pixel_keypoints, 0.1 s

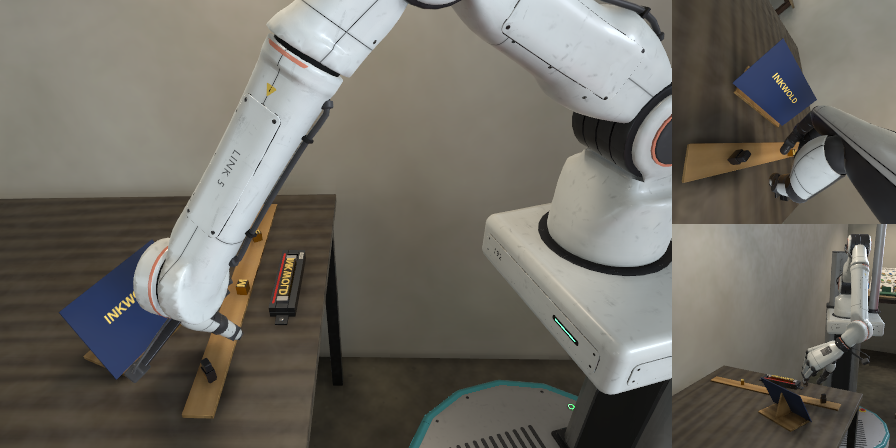R -191 164 810, 34 53 77, -72 -39 58, 22, tips 21 36 177, 22 98 178, 9 62 105, -14 57 93, -30 56 84. Camera 663, -5 -83 -56

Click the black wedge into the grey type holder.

R323626463379683460365658468t500500500i499500501m500500500r500500500l500500500
